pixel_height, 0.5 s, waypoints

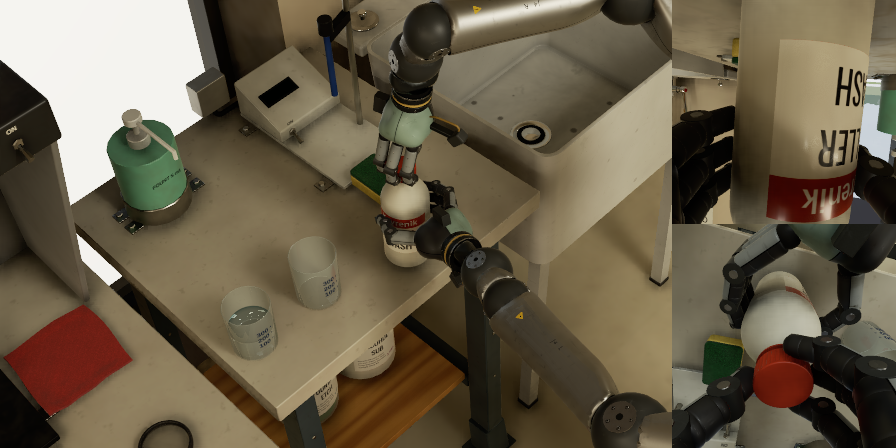R -27 1256 1242, -14 99 5, -48 -2 -87, 33, tips 0 -26 144, 23 9 145, 0 24 146, -23 8 146. L -22 1357 1244, -46 27 84, -88 -1 -48, 71, tips 0 51 145, 23 -37 147, 0 -38 147, -23 -37 147. Camera 1465, -8 74 67, 99 11 0

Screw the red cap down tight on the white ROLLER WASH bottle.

R401165209485609507485t500525489i500488496m500484495r500489495 L409208108500500500485t500468496i500517497m500519497r500518497
